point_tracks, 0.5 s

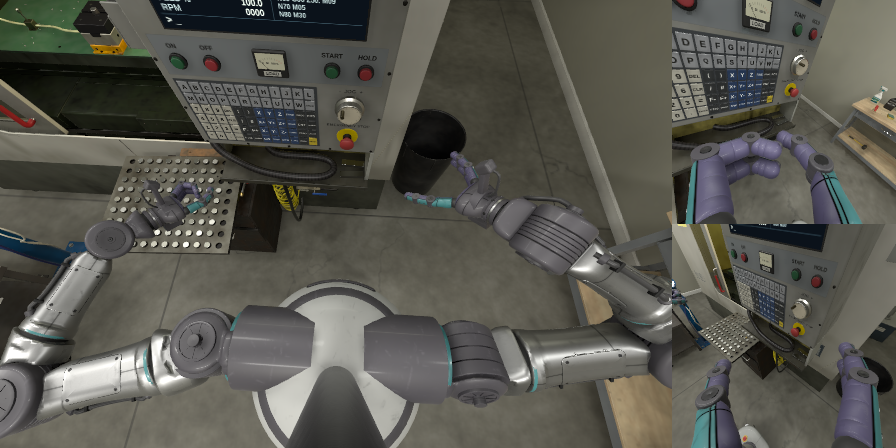R 153 -72 426, -53 -52 68, 78 -61 14, 83, tips 0 -50 96, 8 49 97, -8 49 97. L -248 -65 532, 66 -53 53, 74 55 -37, 0, tips 0 0 96, 8 -7 72, -8 -7 72. Camera 1982, 0 -38 -92
0: (506.2, 215.3, 0.345)
1: (408.5, 197.0, 0.419)
2: (456.8, 157.8, 0.433)
3: (0.000, -0.050, 0.096)
4: (0.008, 0.049, 0.097)
5: (-0.008, 0.049, 0.097)
10: (144.0, 222.1, 0.468)
11: (210.7, 192.3, 0.529)
12: (204.8, 187.0, 0.536)
13: (0.000, 0.000, 0.096)
14: (0.008, -0.007, 0.072)
15: (-0.008, -0.007, 0.072)

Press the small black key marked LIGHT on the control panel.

0: (506.2, 215.0, 0.345)
1: (408.5, 196.7, 0.419)
2: (456.8, 157.6, 0.433)
10: (205.1, 204.7, 0.571)
11: (249.7, 173.5, 0.627)
12: (243.2, 169.5, 0.632)
